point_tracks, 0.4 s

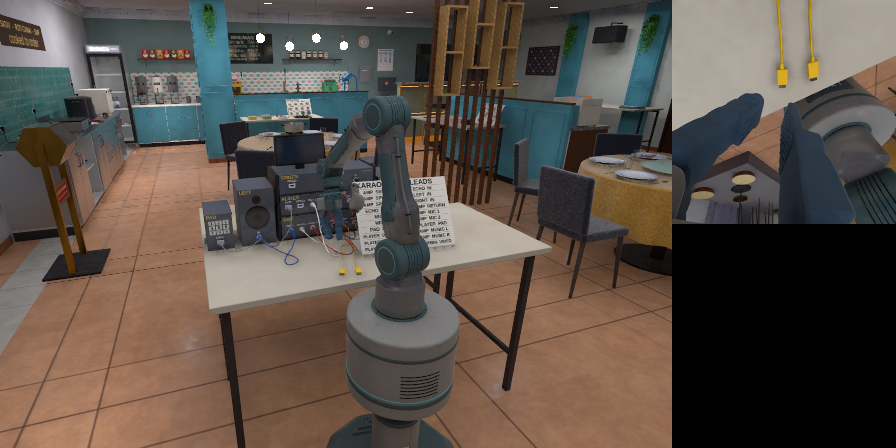R 7 47 1473, 12 99 6, 90 -9 -43, 24. Base. Camera 1511, -1 -93 -36
0: (332.9, 203.1, 1.467)
1: (331.6, 236.4, 1.483)
2: (342.4, 235.5, 1.464)
base: (0.000, 0.000, 0.000)

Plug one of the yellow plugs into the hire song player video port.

0: (332.7, 216.2, 1.474)
1: (333.6, 249.4, 1.486)
2: (345.1, 247.4, 1.477)
